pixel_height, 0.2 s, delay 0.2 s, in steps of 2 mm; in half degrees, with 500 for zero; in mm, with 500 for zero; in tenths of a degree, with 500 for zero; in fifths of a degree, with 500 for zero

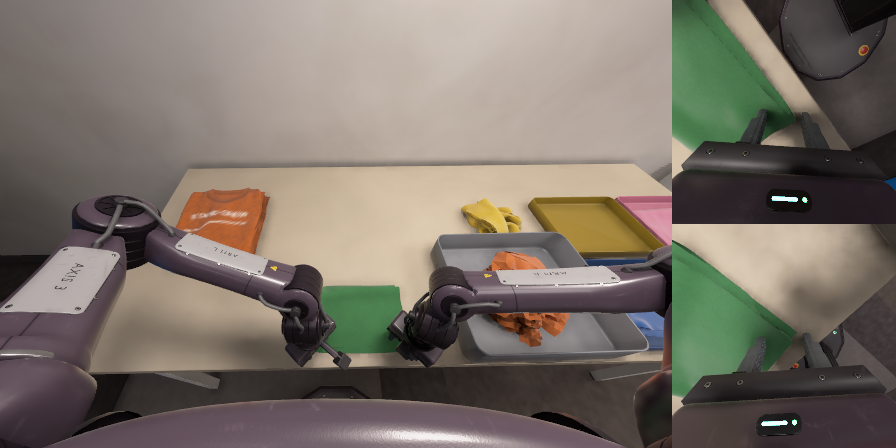R 169 666 152, -5 100 6, 70 7 -71, 53. L -50 666 153, 4 100 5, -67 7 -73, 49. Base. Head 0 50. Camera 680, 0 77 64, 100 0 0

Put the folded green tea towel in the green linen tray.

R403354006499500500501 L314353006499500501500 B500500500
